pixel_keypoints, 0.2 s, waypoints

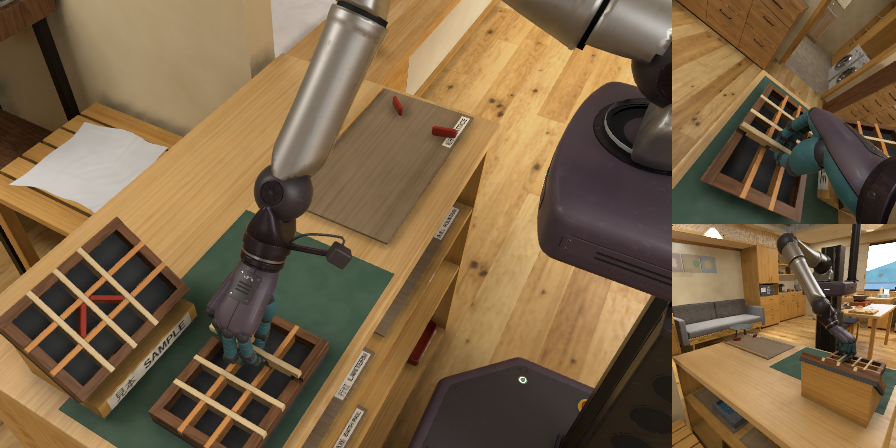R -115 177 880, -1 70 72, -51 61 -60, 4, tips 15 37 124, 24 56 126, 6 56 125, -10 41 59, -22 40 54. Base. Camera 810, 0 -69 -73

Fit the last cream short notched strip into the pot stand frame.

R410606501422678498414692501t501506498i499497498m500496498r500500500l501500501 B500500500
